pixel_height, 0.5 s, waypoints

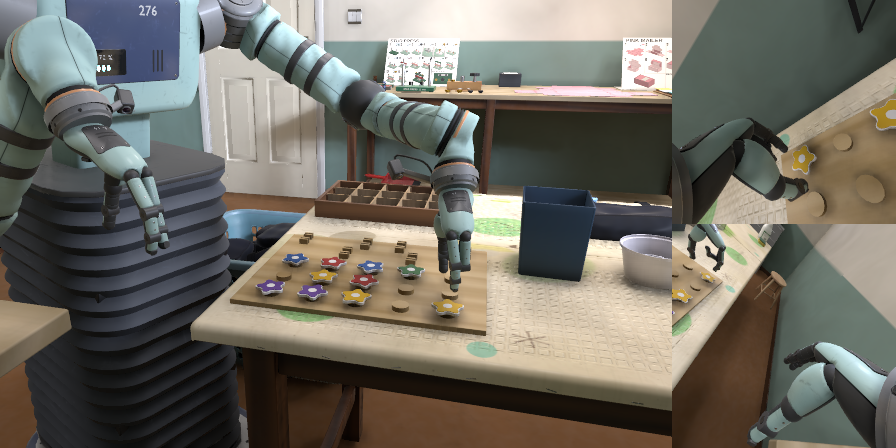R -219 193 544, 0 100 0, 77 0 -64, 81, tips 13 -10 103, 18 89 104, 3 89 105. L 154 304 673, -1 100 1, -7 -1 100, 27, tips 13 -12 104, 13 -67 106, 5 -37 63. Base. Camera 364, 0 32 95, 100 0 0

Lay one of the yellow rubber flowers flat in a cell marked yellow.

R131230170 L450286050500502499499t499499500i499500500m500500500 B500500500
